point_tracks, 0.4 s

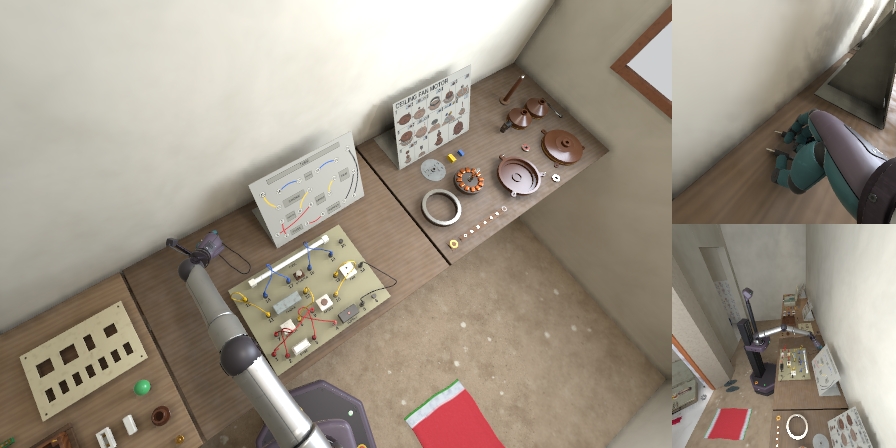R -484 70 1344, -45 10 89, 58 -72 37, 10, tips 18 29 106, 17 65 108, 7 44 74, -10 41 66, -21 39 60. Base. Camera 1323, 9 -40 -91
0: (208.8, 240.2, 1.238)
1: (201.3, 245.0, 1.339)
2: (207.2, 238.9, 1.350)
3: (0.018, 0.029, 0.106)
4: (0.017, 0.065, 0.108)
5: (0.007, 0.044, 0.074)
6: (-0.010, 0.041, 0.066)
7: (-0.021, 0.039, 0.060)
base: (0.000, 0.000, 0.000)

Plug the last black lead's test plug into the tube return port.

0: (210.0, 241.4, 1.252)
1: (202.4, 246.1, 1.353)
2: (208.3, 240.1, 1.364)
3: (0.018, 0.028, 0.106)
4: (0.017, 0.066, 0.108)
5: (0.007, 0.044, 0.075)
7: (-0.021, 0.039, 0.059)
